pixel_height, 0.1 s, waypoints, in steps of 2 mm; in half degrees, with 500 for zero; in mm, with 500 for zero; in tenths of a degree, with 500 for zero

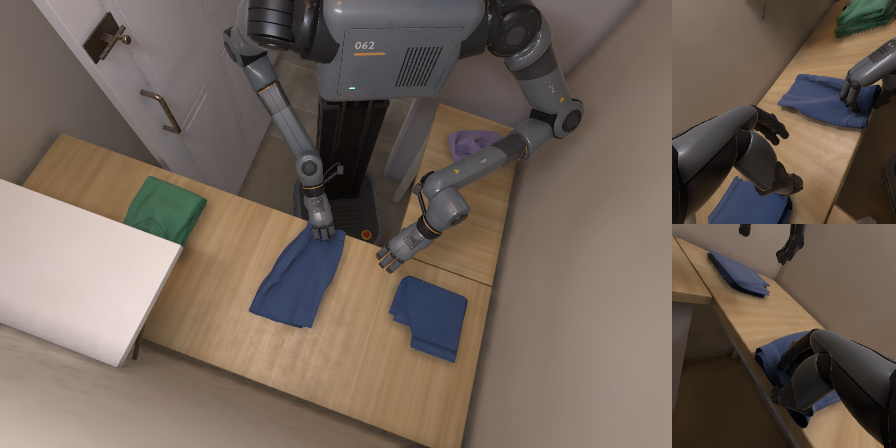R 56 1070 360, 12 98 -17, 19 -19 -96, 25, tips 17 27 123, 25 68 124, 6 70 124, -14 68 121. L 232 942 259, -2 100 2, 76 0 65, 59, tips 17 -9 124, 27 -84 125, 6 -85 125, -16 -85 121. Base. Camera 1887, 8 94 33, 100 -8 0

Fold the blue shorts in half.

R325228408501500501481t502516496i499490498m500496499r500498500 L392249473500501500499t500500500i500500500m500500500r500500500 B500500500
